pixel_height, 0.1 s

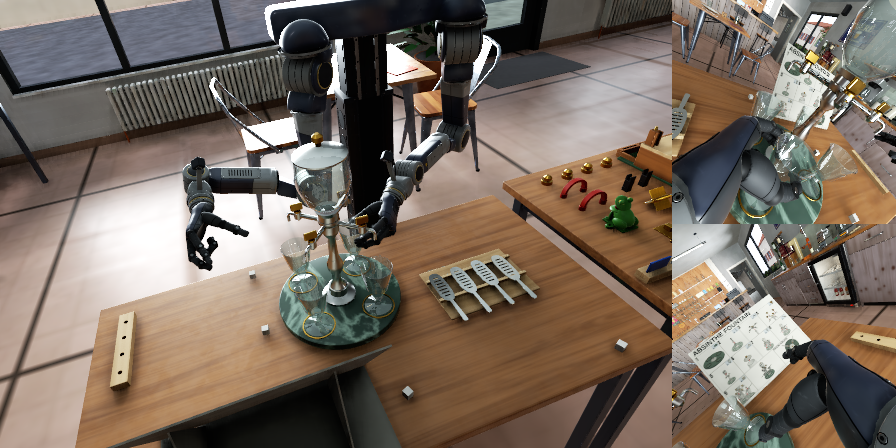R -306 565 687, 78 37 -50, -54 0 -84, 96, tips 15 -11 124, 24 104 125, 6 104 125, -10 40 66, -22 39 59. L -16 636 791, -89 36 -28, -30 0 95, 57, tips 15 -12 125, 24 -85 126, 6 -82 126, -10 -43 56, -22 -42 51. Base. Camera 765, -6 61 79, 99 10 0

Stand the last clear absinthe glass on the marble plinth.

R225247200t500500500i500500500m500499500r500500500l500500500 L355233125500500500485t502486499i499507500m500506499r500500500l501501501 B500500500
